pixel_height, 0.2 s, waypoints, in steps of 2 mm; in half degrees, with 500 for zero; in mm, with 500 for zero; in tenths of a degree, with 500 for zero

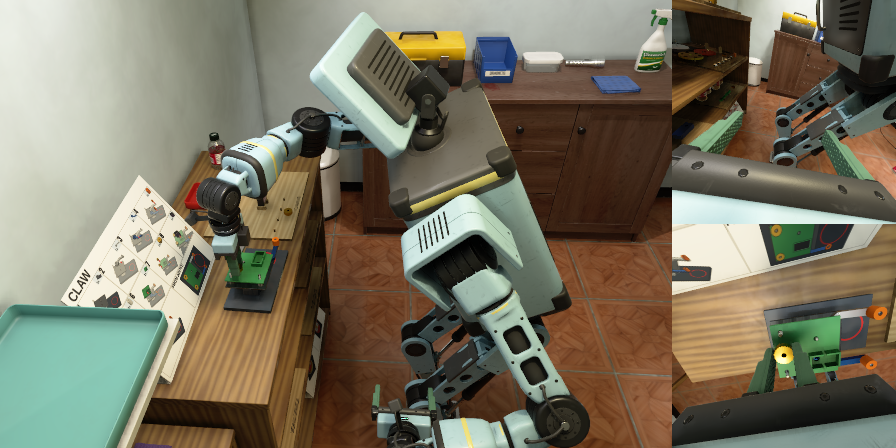R -273 864 909, 2 100 1, 5 -1 100, 24. L 111 1086 701, 11 27 96, 99 -1 -11, 110. Base. Camera 1839, -3 63 77, 100 4 0

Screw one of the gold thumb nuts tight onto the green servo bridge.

R231266486500500501490 L403392376 B500500500
